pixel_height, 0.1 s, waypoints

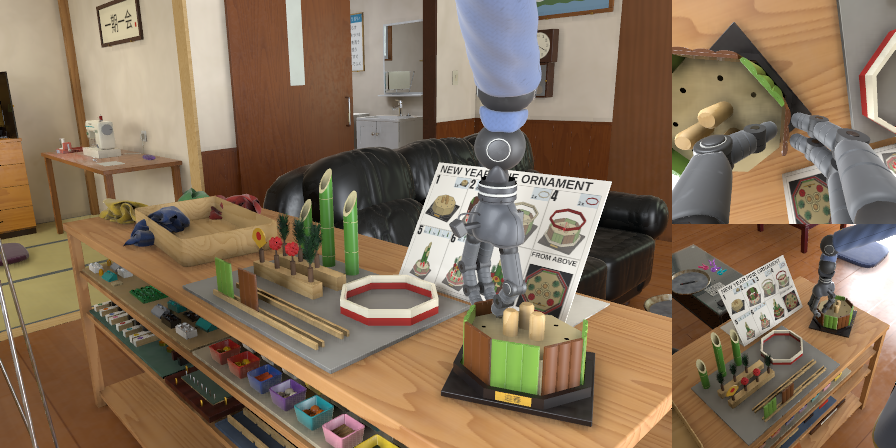R 250 375 882, -1 100 5, -35 -5 94, 17, tips 0 -20 176, 15 19 178, -15 19 178. Camera 476, -1 25 97, 100 4 0

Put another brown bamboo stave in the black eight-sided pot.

R490299100499500500504t500496501i500500500m500500500
